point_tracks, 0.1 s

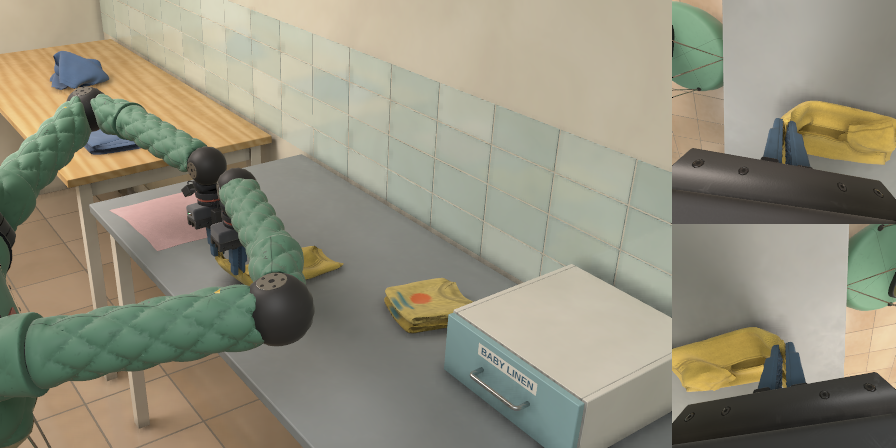R -223 100 1868, -5 85 53, -83 26 -50, 7. L -280 61 1941, 6 92 38, 83 -25 50, 6. Base. Camera 1020, 1 -89 -45
0: (236.6, 222.1, 1.804)
1: (242.3, 265.2, 1.875)
2: (231.7, 268.5, 1.861)
10: (210.6, 201.2, 1.896)
11: (221.4, 247.2, 1.947)
12: (211.4, 250.2, 1.934)
base: (0.000, 0.000, 0.000)

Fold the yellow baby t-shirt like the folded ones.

0: (245.3, 213.1, 1.809)
1: (248.9, 257.1, 1.877)
2: (238.6, 259.9, 1.863)
10: (218.7, 192.9, 1.901)
11: (228.0, 239.5, 1.951)
12: (217.6, 242.3, 1.937)
